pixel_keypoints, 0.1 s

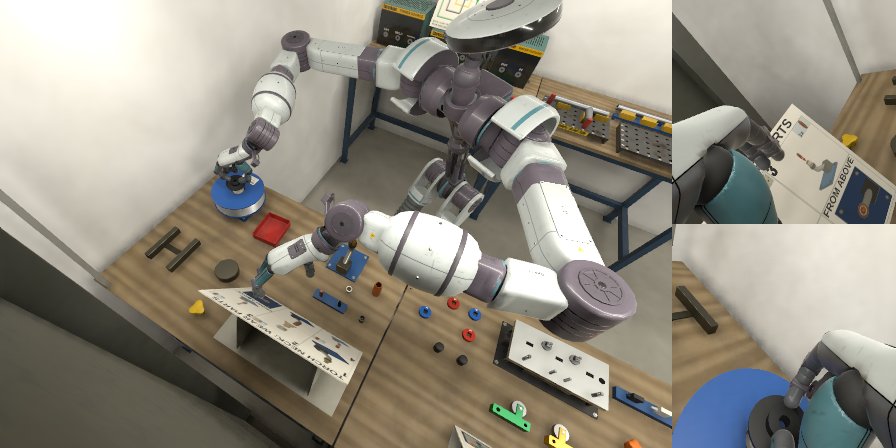R -379 -163 1170, -12 59 80, -99 -17 -2, 15, tips 24 32 134, 26 80 136, 9 56 79. L -126 138 779, -18 63 76, 90 -20 38, 111, tips 21 8 153, 30 -124 155, 5 -124 155. Base. Camera 1000, 6 -59 -80

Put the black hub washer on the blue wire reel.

R394398502401435501396434501t502520491i504480489m500500500 L452541500474570502421592498t499500500i500499500m500500500 B500500500
